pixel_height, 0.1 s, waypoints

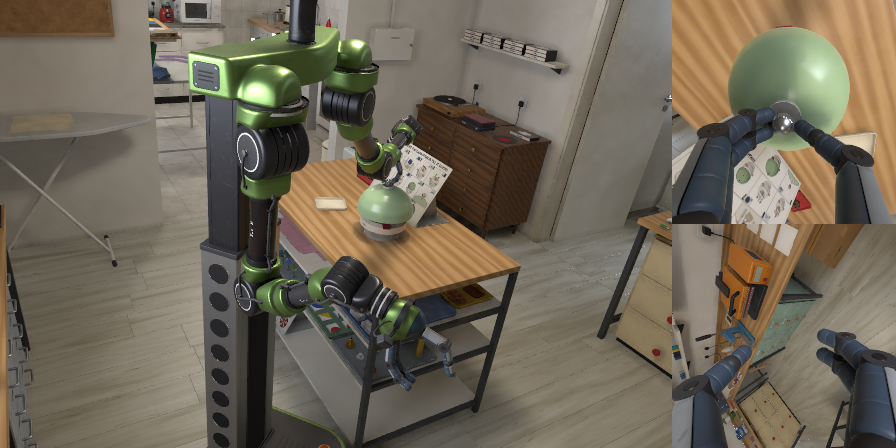R 235 708 764, 52 78 -35, -73 62 30, 72, tips 0 -45 145, 12 44 147, -12 44 147. L 287 846 2021, 7 100 -1, -99 7 15, 21, tips 0 20 144, 12 -18 146, -12 -19 146. Base. Camera 1093, 4 47 88, 100 -9 0

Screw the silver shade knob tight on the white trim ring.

R427374384500499500501t500500500i500500500m500500500 L387179247500499500503t500501501i500499501m500500501 B500500500
